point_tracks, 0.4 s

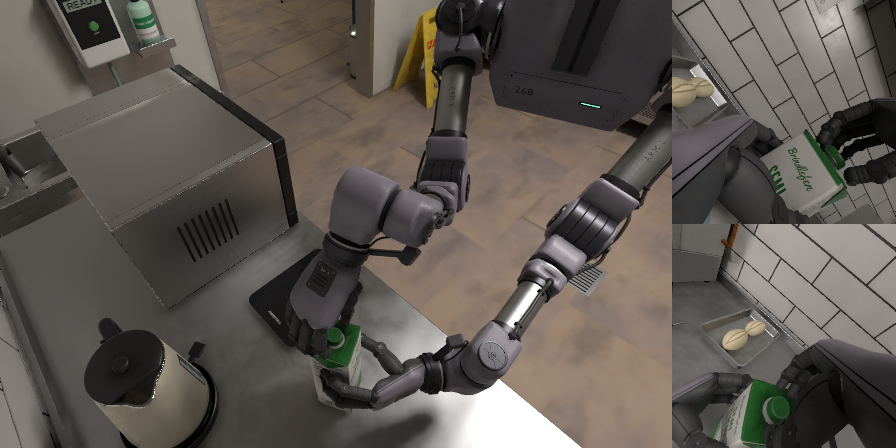R -4 168 620, 6 67 74, -62 60 -50, 40, tips 15 19 124, 23 73 125, 5 74 125, -13 74 122, -34 74 109. L 7 218 669, -86 -44 27, 51 -65 56, 62, tips 15 -7 124, 24 -84 125, 5 -85 125, -14 -85 122, -35 -82 109. Base. Camera 812, -5 -67 -74
0: (326.3, 290.1, 0.531)
1: (344.3, 319.5, 0.635)
2: (319.9, 348.5, 0.605)
3: (0.015, 0.019, 0.124)
4: (0.023, 0.073, 0.125)
5: (0.005, 0.074, 0.125)
6: (-0.013, 0.074, 0.122)
7: (-0.034, 0.074, 0.109)
10: (405.0, 396.7, 0.637)
11: (351.3, 335.8, 0.692)
12: (325.9, 377.6, 0.646)
13: (0.015, -0.007, 0.124)
14: (0.024, -0.084, 0.125)
15: (0.005, -0.085, 0.125)
16: (-0.014, -0.085, 0.122)
17: (-0.035, -0.082, 0.109)
base: (0.000, 0.000, 0.000)

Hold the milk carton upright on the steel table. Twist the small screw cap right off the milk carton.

0: (327.1, 291.4, 0.530)
1: (351.8, 331.2, 0.621)
2: (312.7, 337.1, 0.618)
3: (0.014, 0.019, 0.124)
10: (404.7, 397.1, 0.637)
11: (348.8, 339.7, 0.688)
12: (328.1, 373.9, 0.651)
13: (0.018, -0.052, 0.114)
14: (0.022, -0.058, 0.120)
15: (0.005, -0.069, 0.122)
16: (-0.014, -0.077, 0.121)
17: (-0.036, -0.077, 0.110)
